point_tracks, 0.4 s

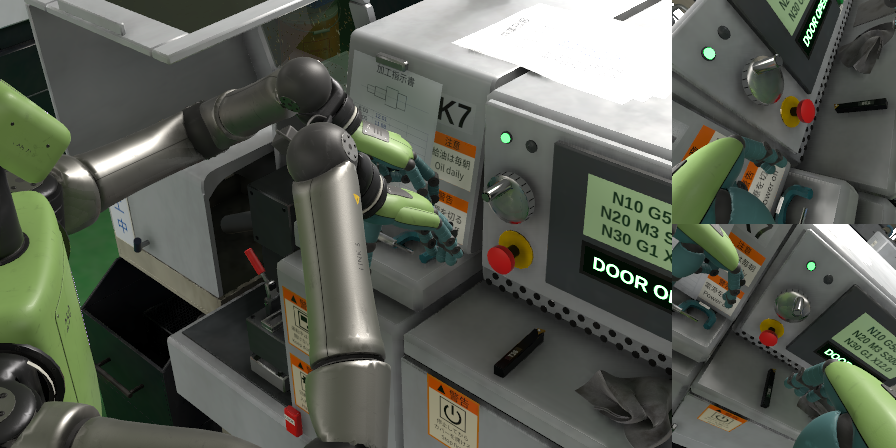R 74 51 1189, 6 84 54, 81 -36 46, 96, tips 15 -12 123, 21 106 124, 4 106 125, -13 107 122, -28 104 102. L 77 -22 1403, 8 82 57, -100 7 4, 92, tips 15 6 125, 23 -100 126, 6 -102 125, -10 -40 66, -22 -39 59. Camera 1934, -6 -84 -54
0: (393.9, 179.6, 1.124)
1: (358.1, 284.6, 1.162)
2: (434.2, 248.0, 1.216)
3: (0.015, -0.012, 0.123)
4: (0.021, 0.106, 0.124)
5: (0.004, 0.106, 0.125)
6: (-0.013, 0.107, 0.122)
7: (-0.028, 0.104, 0.102)
10: (385.1, 133.6, 1.334)
11: (349.5, 210.0, 1.405)
12: (428.8, 204.7, 1.401)
13: (0.015, 0.006, 0.125)
14: (0.023, -0.100, 0.126)
15: (0.006, -0.102, 0.125)
16: (-0.010, -0.040, 0.066)
17: (-0.022, -0.039, 0.059)

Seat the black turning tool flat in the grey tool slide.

0: (454.0, 178.8, 1.072)
1: (414.1, 288.6, 1.110)
2: (491.0, 250.6, 1.164)
10: (417.9, 192.5, 1.296)
11: (389.5, 259.9, 1.381)
12: (457.0, 265.9, 1.355)
13: (0.015, -0.006, 0.126)
14: (0.024, -0.093, 0.126)
15: (0.006, -0.094, 0.126)
16: (-0.010, -0.041, 0.066)
17: (-0.021, -0.039, 0.059)
